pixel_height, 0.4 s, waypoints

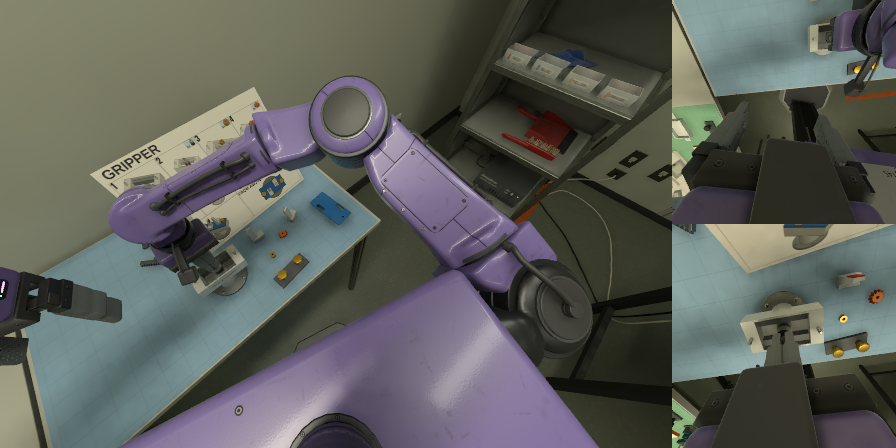R -293 513 194, 0 100 0, 73 0 68, 5. L -333 311 32, 0 100 0, 90 0 44, 94. Camera 627, 0 87 50, 100 0 0

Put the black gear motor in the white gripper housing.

R214267082500500500495 L062329316500500500500
